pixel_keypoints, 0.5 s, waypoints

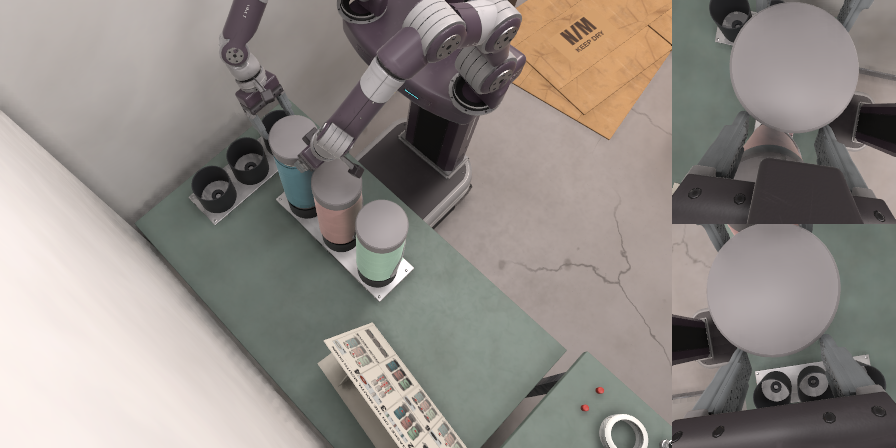R -146 -248 1355, 33 59 74, -72 66 -21, 73. L -56 -163 1316, -25 4 97, 71 -67 21, 72. Base. Camera 1574, -4 -35 -94

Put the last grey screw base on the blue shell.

R421296507455335506429368507 L487386509488381508463415509 B500500500
